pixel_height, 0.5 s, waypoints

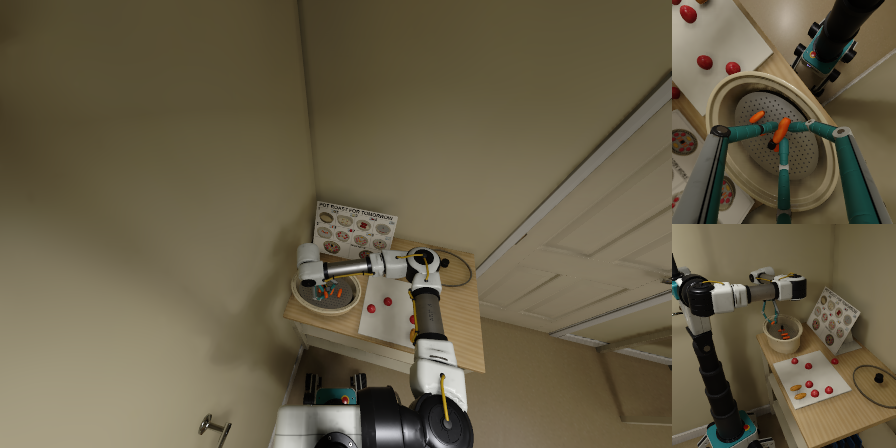R -51 1009 400, 16 99 -5, -98 15 -11, 18, tips 0 -16 199, 12 7 198, -14 8 199. Base. Camera 1195, 0 79 61, 100 0 0

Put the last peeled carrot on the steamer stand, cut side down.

R311281137507539492484t500510496i495492497m502495499 B500500500
